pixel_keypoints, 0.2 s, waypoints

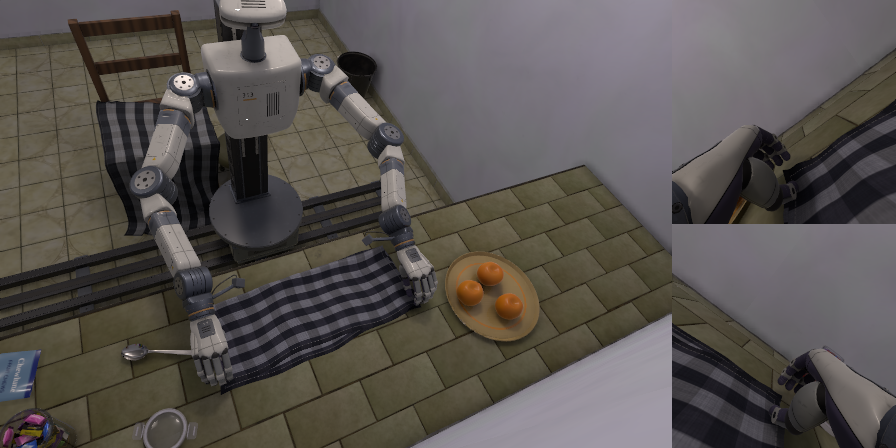R -263 348 961, 12 91 40, 40 32 -86, 30, tips 15 24 125, 21 69 125, 4 69 125, -13 70 121, -27 71 110. L 219 203 1138, 12 91 39, -40 -32 86, 30, tips 15 -24 124, 21 -70 125, 4 -70 126, -13 -70 122, -27 -72 109. Camera 1044, 13 -56 -82

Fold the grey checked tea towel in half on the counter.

R377658499387708502392731495t500497500i500501501m500501500r500500501l500500500 L575552498571601502583616495t500503501i500500501m500500500r500500500l500500500
